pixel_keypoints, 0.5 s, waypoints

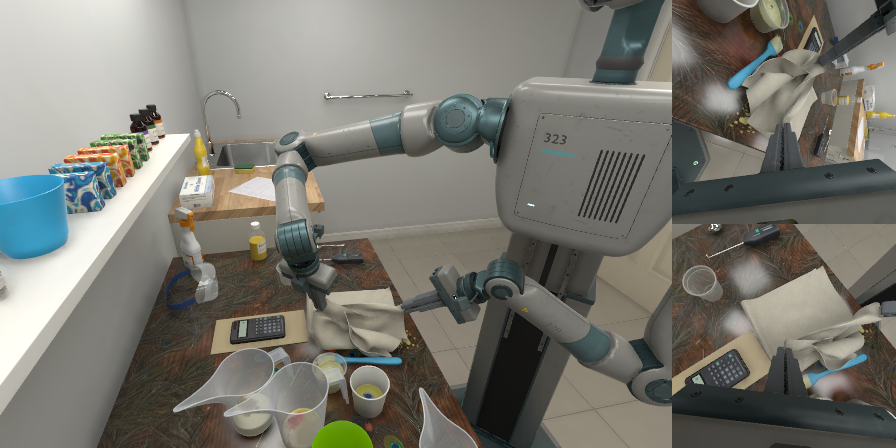R -40 205 895, 16 67 72, 85 27 -44, 2. L 186 213 899, -63 38 68, -54 -84 -3, 2. Camera 1508, 0 -89 -46

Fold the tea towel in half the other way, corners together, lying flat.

R481579584481619568486621576 L601611577564621569567628570
